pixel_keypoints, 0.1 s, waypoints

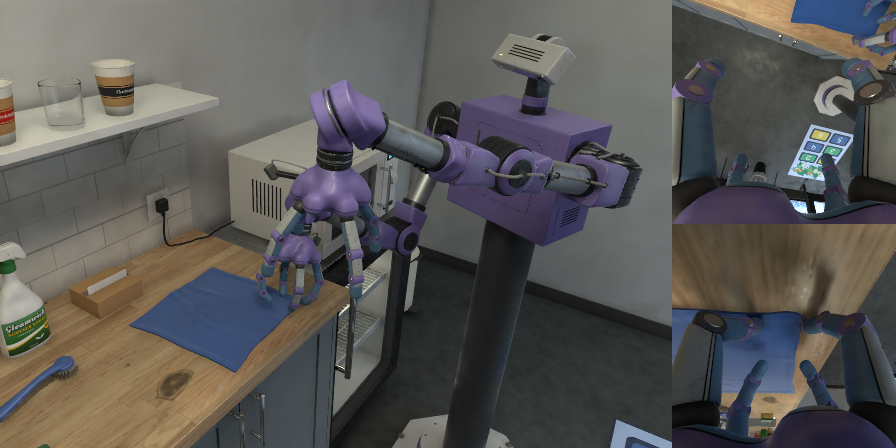R -129 197 1440, -18 96 20, 31 25 -92, 81, tips 0 -50 178, 49 0 178, 0 50 178, -50 0 178. L -21 58 983, -10 87 49, -49 -47 74, 195, tips 0 110 179, 110 0 179, 0 -110 179, -110 0 179. Camera 1772, 5 -89 -45

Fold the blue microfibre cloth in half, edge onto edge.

R458544504447599501454618506t500504501i495500501m500496501r505500501 L494458500
